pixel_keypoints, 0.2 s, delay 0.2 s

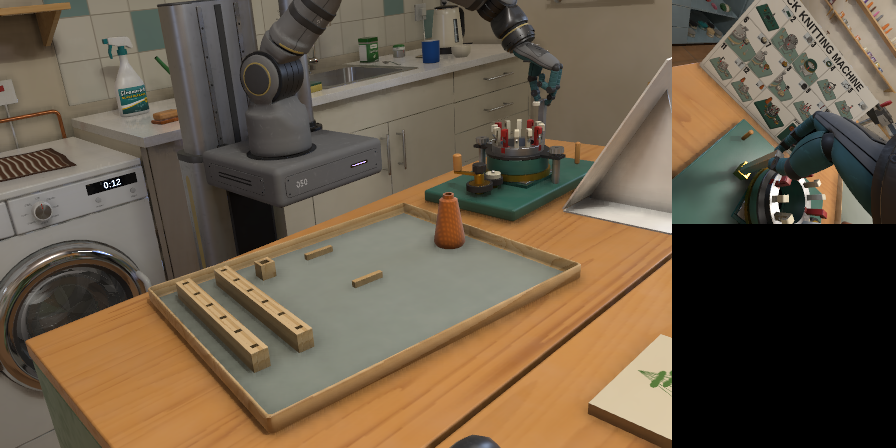R 412 -247 1206, 9 91 39, 66 24 -71, 2, tips 13 28 104, 14 47 106, 6 38 53. Base. Camera 1264, -9 -93 -36

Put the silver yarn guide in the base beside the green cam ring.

R708222501702316496709316499t501513496i502489496m500500500
